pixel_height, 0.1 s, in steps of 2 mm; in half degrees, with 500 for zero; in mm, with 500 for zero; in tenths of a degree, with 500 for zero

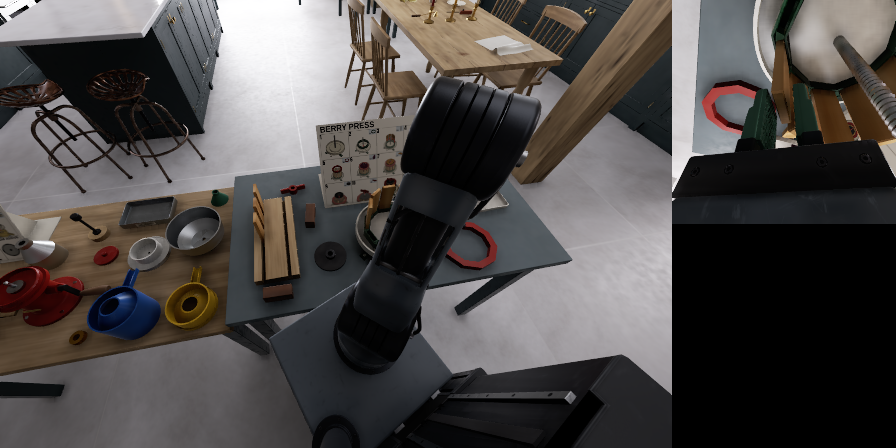R 245 578 420, 0 100 0, -74 0 67, 20. Base. Camera 1522, 0 82 57, 100 0 0

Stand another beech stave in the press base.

R422211490500498500500
